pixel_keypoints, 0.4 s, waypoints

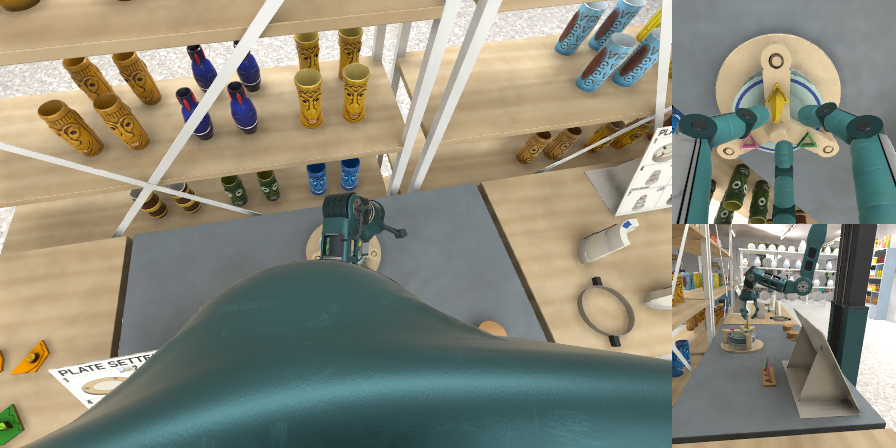R 65 43 834, -2 46 89, -82 50 -28, 33, tips 0 -25 152, 20 12 152, -22 13 152. Base. Camera 932, 0 -45 -89

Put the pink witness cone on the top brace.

R461497463474518470455536467t500499500i502501500m499500500 B500500500
